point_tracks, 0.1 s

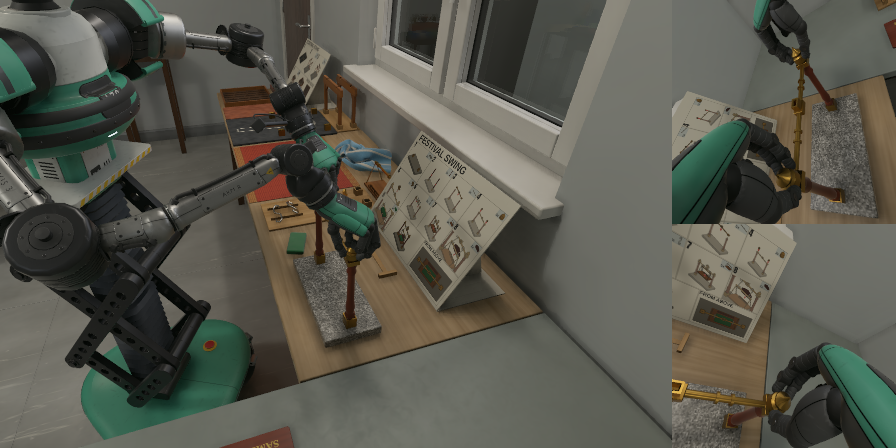R 31 51 748, -1 81 58, 100 3 -2, 16, tips 14 31 124, 24 62 125, 6 61 125, -9 40 60, -20 39 54. L -42 -68 918, -2 81 59, -74 -40 53, 16, tips 17 -30 124, 23 -61 125, 6 -61 125, -10 -40 61, -21 -40 55. Base. Camera 697, 1 -82 -58
0: (353.7, 196.0, 0.678)
1: (341.6, 249.9, 0.749)
2: (360.7, 250.5, 0.748)
3: (0.014, 0.031, 0.124)
4: (0.024, 0.062, 0.125)
5: (0.006, 0.061, 0.125)
6: (-0.009, 0.040, 0.060)
7: (-0.020, 0.039, 0.054)
10: (316.3, 145.8, 0.848)
11: (311.3, 190.9, 0.928)
12: (322.5, 196.6, 0.909)
13: (0.017, -0.030, 0.124)
14: (0.023, -0.061, 0.125)
15: (0.006, -0.061, 0.125)
16: (-0.010, -0.040, 0.061)
17: (-0.021, -0.040, 0.055)
base: (0.000, 0.000, 0.000)

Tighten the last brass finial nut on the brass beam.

0: (354.6, 195.5, 0.679)
1: (346.5, 248.5, 0.752)
2: (357.0, 251.4, 0.746)
3: (0.017, 0.046, 0.119)
4: (0.022, 0.054, 0.122)
5: (0.006, 0.054, 0.122)
6: (-0.010, 0.040, 0.059)
7: (-0.020, 0.039, 0.053)
10: (316.8, 145.1, 0.849)
11: (315.5, 191.1, 0.926)
12: (319.4, 195.4, 0.911)
13: (0.016, -0.048, 0.118)
14: (0.022, -0.053, 0.122)
15: (0.006, -0.052, 0.121)
16: (-0.010, -0.040, 0.058)
17: (-0.021, -0.040, 0.054)
